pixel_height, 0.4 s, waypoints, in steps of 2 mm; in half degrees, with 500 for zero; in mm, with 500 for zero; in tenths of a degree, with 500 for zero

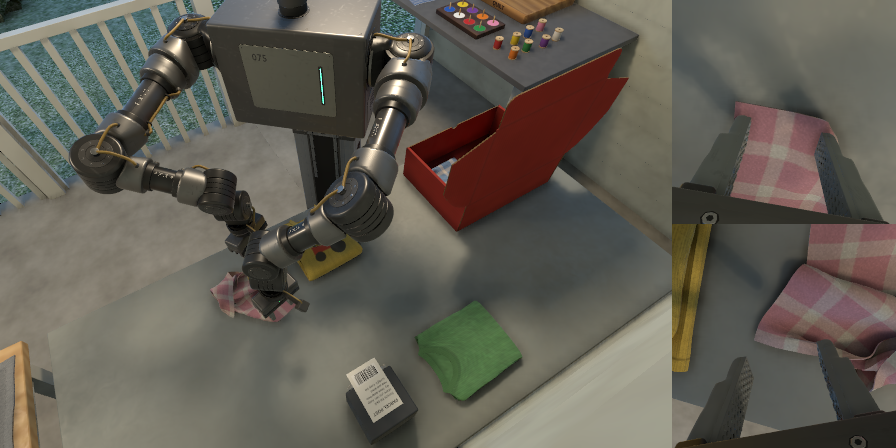R -263 925 559, 8 100 -3, -48 1 -88, 50. L -194 973 416, -4 100 4, -71 0 -70, 50. Base. Camera 1777, -4 82 58, 100 5 0

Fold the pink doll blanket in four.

R257252426499487501500 L280308399500500500500 B500500500
